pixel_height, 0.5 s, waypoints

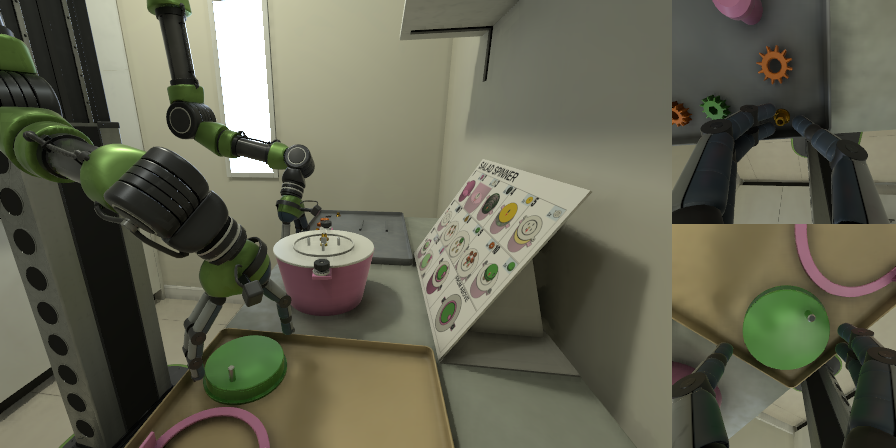R -131 286 365, 0 100 0, -81 0 -59, 116, tips 0 -67 145, 12 66 147, -12 66 147. L -116 312 812, 5 99 12, -41 13 -90, 18, tips 0 18 145, 12 -18 147, -12 -17 147. Base. Camera 336, 0 29 96, 100 1 0

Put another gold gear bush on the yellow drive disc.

R245342049500501501499t500500500i500500500m500500501 L295246021500500500489t500495500i500506500m500505500 B500500500
